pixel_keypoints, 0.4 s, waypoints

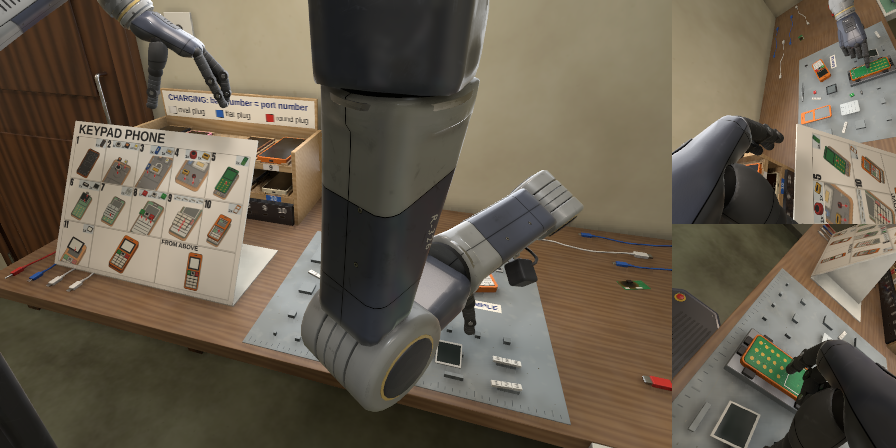R 154 152 599, 4 88 48, -96 -11 27, 61, tips 15 -5 124, 15 99 125, 6 43 74, -10 40 66, -21 39 59. L -254 -211 656, 0 87 49, -99 6 -12, 96, tips 15 12 123, 21 -106 124, 4 -106 125, -13 -107 122, -28 -104 102. Base. Camera 1294, 1 -87 -49

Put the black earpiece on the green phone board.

R604541494624644494571631494t500500500i500500500m500500499r500500500l500500499 L338198499317317499387314499 B500500500
